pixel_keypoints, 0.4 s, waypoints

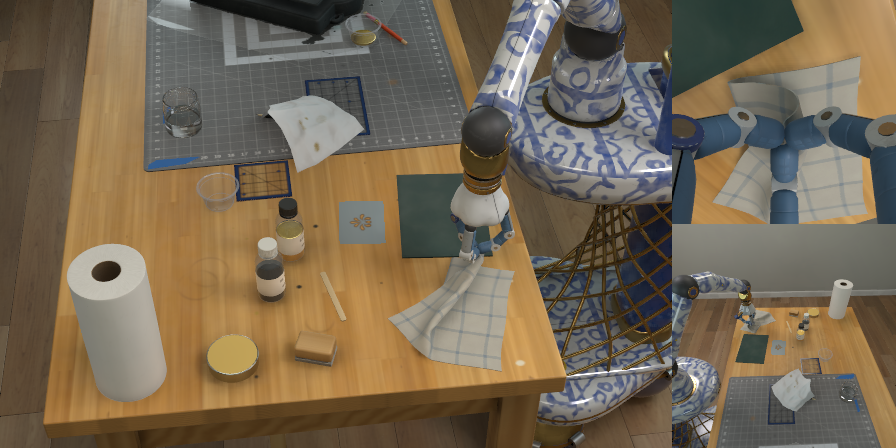R 230 45 1828, 2 73 68, 56 56 -61, 2, tips 0 -9 134, 8 5 133, -8 5 133. Camera 1353, -3 -72 -69

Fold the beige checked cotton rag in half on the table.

R652466504643541503650550504t500506496i494496497m506496496
